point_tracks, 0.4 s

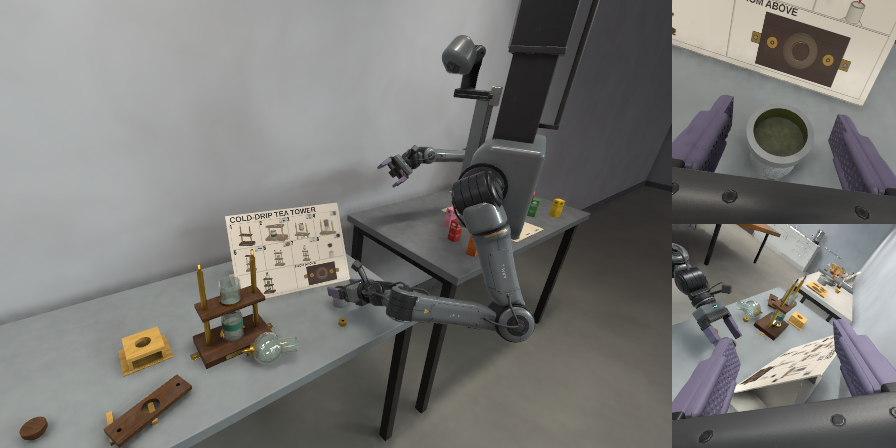R 204 -190 1331, -57 40 -72, -62 -78 5, 81. L 21 213 1159, -56 6 83, 80 -21 56, 83. Base. Camera 757, 5 -90 -42
0: (401.2, 165.0, 1.417)
1: (396.0, 183.9, 1.328)
2: (379.5, 163.7, 1.333)
10: (363.3, 289.7, 1.059)
11: (352.9, 281.6, 1.188)
12: (328.6, 291.2, 1.130)
base: (0.000, 0.000, 0.000)

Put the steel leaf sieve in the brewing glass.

0: (401.2, 165.0, 1.417)
1: (396.1, 183.9, 1.328)
2: (379.6, 163.8, 1.333)
10: (362.2, 290.4, 1.064)
11: (347.3, 284.1, 1.181)
12: (332.9, 289.8, 1.147)
